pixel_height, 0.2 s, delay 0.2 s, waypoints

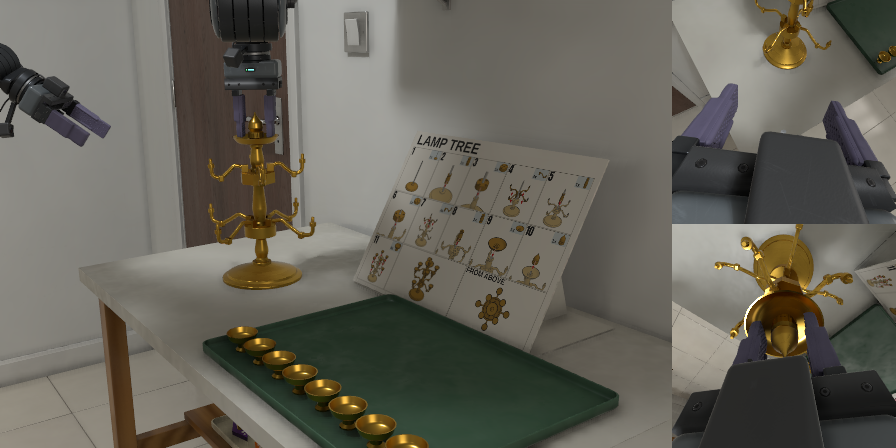R -148 172 1374, 0 100 0, 100 0 -9, 43. L -454 174 1404, 81 59 -6, -8 0 -100, 94. Base. Camera 450, -1 25 97, 100 2 0

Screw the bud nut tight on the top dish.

R255129277500501500490 L090132275500500500500 B500500500
